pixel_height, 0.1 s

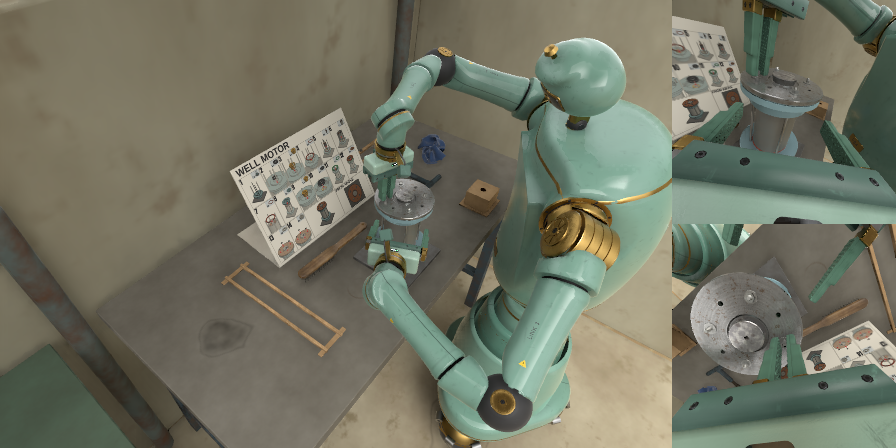R 114 712 824, 0 100 0, -87 0 -49, 9. L 146 753 737, 27 14 95, 96 0 -27, 108. Base. Camera 952, -1 70 71, 100 1 0

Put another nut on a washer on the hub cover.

R385193238500547500498 L400229199 B500500500
